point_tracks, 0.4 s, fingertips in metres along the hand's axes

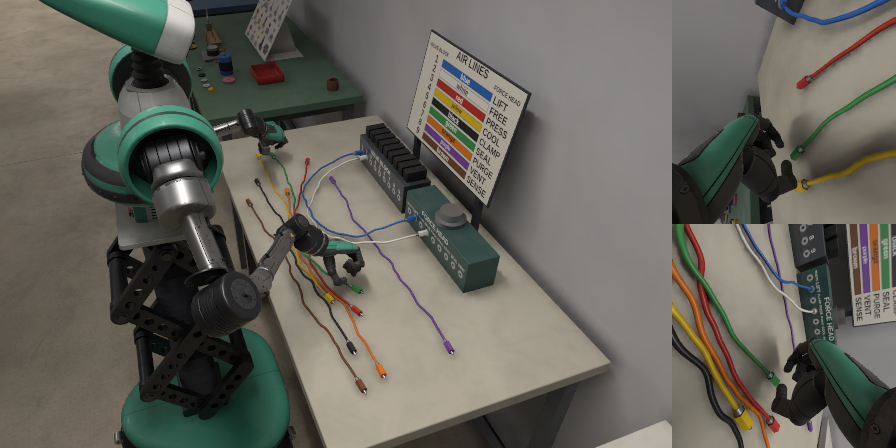R 38 142 1371, 38 89 23, 68 -44 59, 10, tips 17 29 107, 17 64 108, 6 44 74, -10 40 66, -22 39 60. L -224 -256 1889, -26 41 88, -85 33 -40, 11, tips 18 -29 106, 18 -65 108, 7 -43 74, -10 -41 66, -21 -39 60. Base. Camera 982, 0 -79 -61
0: (331.7, 237.2, 1.344)
1: (346.2, 282.7, 1.362)
2: (354.0, 276.8, 1.380)
3 thumb: (0.017, 0.029, 0.107)
4 index: (0.017, 0.064, 0.108)
5 middle: (0.006, 0.044, 0.074)
6 ring: (-0.010, 0.040, 0.066)
7 little: (-0.022, 0.039, 0.060)
10: (275.7, 129.5, 1.784)
11: (266.1, 150.1, 1.883)
12: (274.1, 147.7, 1.895)
13 thumb: (0.018, -0.029, 0.106)
14 index: (0.018, -0.065, 0.108)
15 middle: (0.007, -0.043, 0.074)
16 ring: (-0.010, -0.041, 0.066)
17 little: (-0.021, -0.039, 0.060)
base: (0.000, 0.000, 0.000)

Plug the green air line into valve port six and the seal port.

0: (328.6, 244.3, 1.370)
1: (348.9, 287.6, 1.376)
2: (355.8, 281.6, 1.394)
3 thumb: (0.017, 0.030, 0.107)
10: (280.3, 140.5, 1.790)
11: (269.3, 155.2, 1.895)
12: (276.7, 153.1, 1.905)
13 thumb: (0.018, -0.030, 0.107)
14 index: (0.018, -0.064, 0.108)
15 middle: (0.006, -0.043, 0.075)
16 ring: (-0.010, -0.041, 0.065)
